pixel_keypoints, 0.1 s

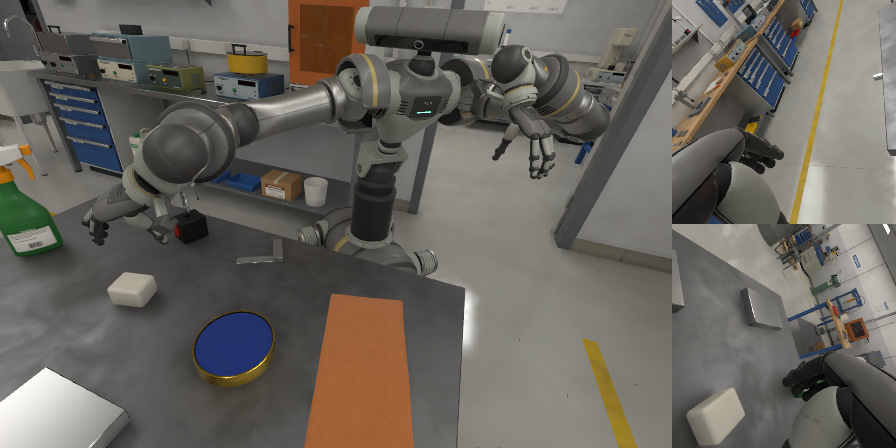R -327 23 505, -19 59 78, -98 -4 -21, 78, tips 13 -6 104, 18 85 105, 3 84 105, -11 85 102, -24 85 88. L 372 -123 655, -6 85 53, -40 -51 76, 81, tips 13 10 103, 18 -89 104, 3 -90 105, -11 -90 102, -24 -88 86. Camera 453, 6 -84 -53

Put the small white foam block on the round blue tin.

R250462507318535503254526524t500500500i500500500m500500500r500499500l500500500 L700320500
